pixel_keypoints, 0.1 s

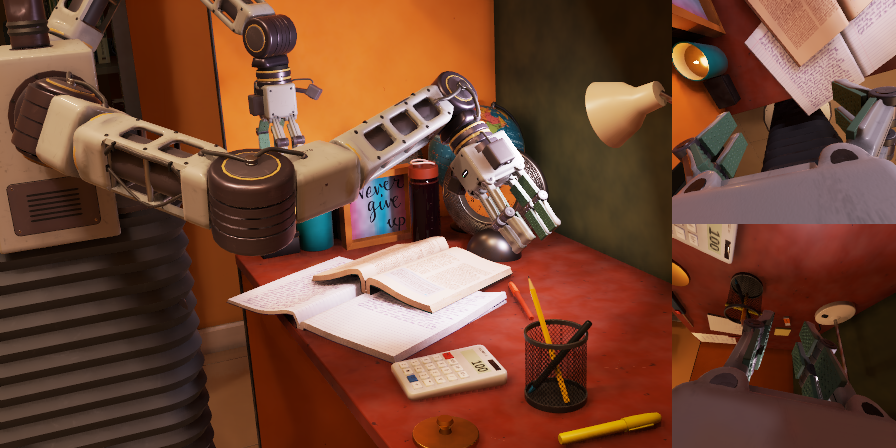R 282 7 1191, 50 82 -27, 84 -39 37, 36. L -101 -117 1550, 8 95 29, 34 25 -91, 112. Camera 1318, -8 -95 -29

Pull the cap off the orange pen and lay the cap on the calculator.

R662404533680519545714498541 L439311500
